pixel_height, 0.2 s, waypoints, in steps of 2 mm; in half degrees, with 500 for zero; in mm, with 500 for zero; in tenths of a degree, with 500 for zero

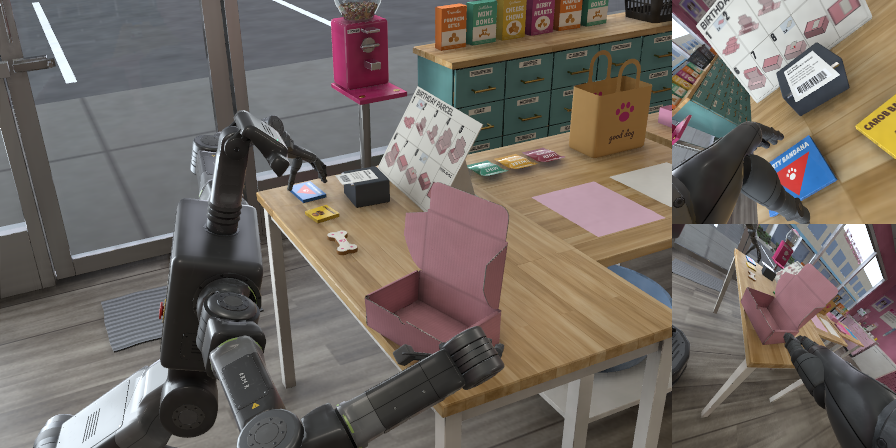R 173 835 1012, 4 98 17, 21 -18 96, 30, tips 55 104 74, 27 143 97, 5 153 102, -18 145 97, -40 123 85. L -140 938 2167, 0 100 0, -90 0 -45, 96, tips 15 12 123, 21 -105 124, 4 -107 126, -13 -107 122, -28 -104 102. Base. Camera 1738, -2 45 89, 100 5 0

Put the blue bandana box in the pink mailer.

R464391452500500500500i500500500m500501499r500500500 L307188390500500500500t500500500i500500500m500500500r500500500l500500500 B500500500
